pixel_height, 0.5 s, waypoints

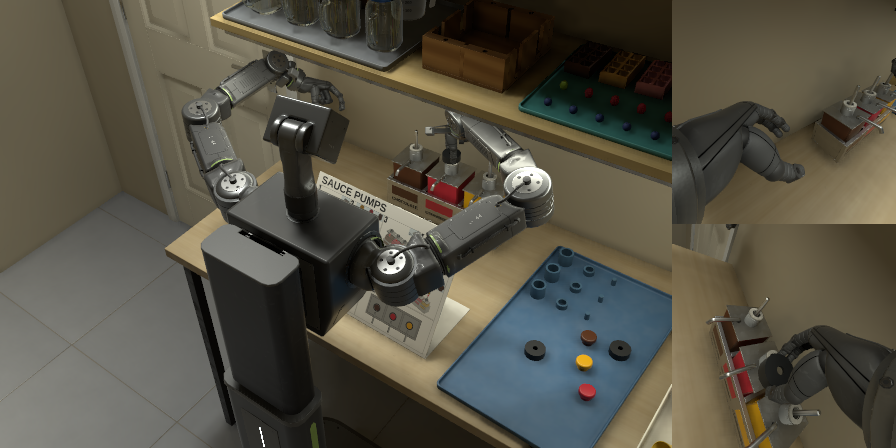R 220 1131 1528, 0 100 0, 4 0 100, 39, tips 12 12 104, 20 64 105, 5 64 105, -9 36 47, -18 35 43. L -82 1149 1778, 39 77 -51, -80 0 -60, 49, tips 13 -8 104, 20 -70 106, 5 -70 106, -8 -34 55, -18 -33 50. Base. Camera 1391, -4 66 75, 100 6 0

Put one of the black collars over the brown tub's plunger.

R415121271500472500485t502516497i499492499m500493498r500500500l500500500 L331110243500500500499t500501500i500500500m500500500l500500500 B500500500
